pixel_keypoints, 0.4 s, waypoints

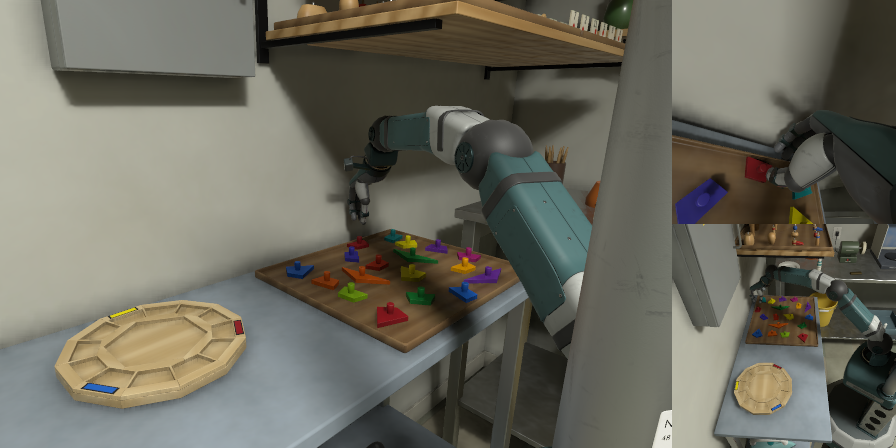R 59 -18 1075, -1 96 26, -30 -25 92, 24, tips 15 27 124, 24 66 125, 7 66 125. Base. Camera 367, 1 -96 -28

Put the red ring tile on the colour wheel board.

R523447519524521520518513519t500500500i500500500m500500500 B500500500
